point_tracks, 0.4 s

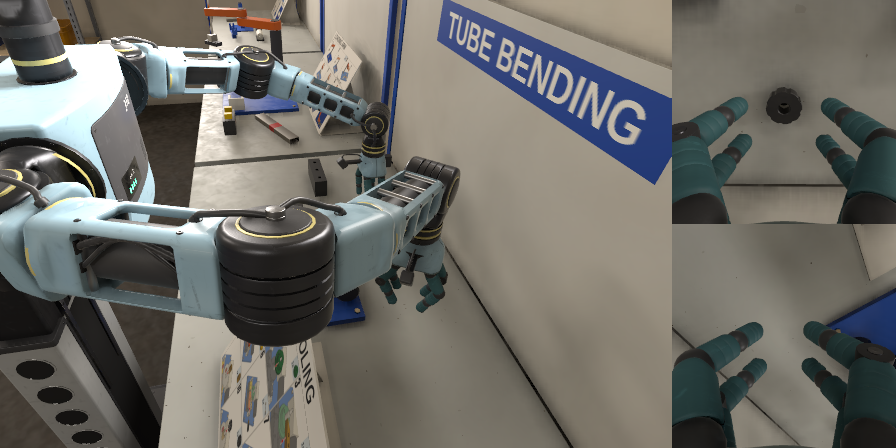R 125 119 700, -2 79 62, -94 -22 26, 32, tips 18 -24 131, 19 24 131, -19 24 131, -19 -24 131. L 90 -73 1102, -2 79 61, -20 -61 77, 59, tips 18 38 131, 19 -37 131, -19 -38 131, -19 38 131. Base. Camera 685, 2 -79 -62
0: (417.9, 239.2, 0.626)
1: (423.0, 296.6, 0.693)
2: (393.0, 288.5, 0.706)
3: (0.018, -0.024, 0.131)
4: (0.019, 0.024, 0.131)
5: (-0.019, 0.024, 0.131)
6: (-0.019, -0.024, 0.131)
10: (371.7, 156.5, 1.028)
11: (364.5, 188.1, 1.133)
12: (372.2, 204.4, 1.071)
13: (0.018, 0.038, 0.131)
14: (0.019, -0.037, 0.131)
15: (-0.019, -0.038, 0.131)
16: (-0.019, 0.038, 0.131)
base: (0.000, 0.000, 0.000)

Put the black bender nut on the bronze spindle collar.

0: (417.9, 239.3, 0.626)
1: (423.0, 296.7, 0.693)
2: (393.0, 288.6, 0.706)
3: (0.018, -0.024, 0.130)
10: (371.1, 157.8, 1.029)
11: (364.3, 189.1, 1.134)
12: (371.9, 205.7, 1.072)
14: (0.019, -0.039, 0.131)
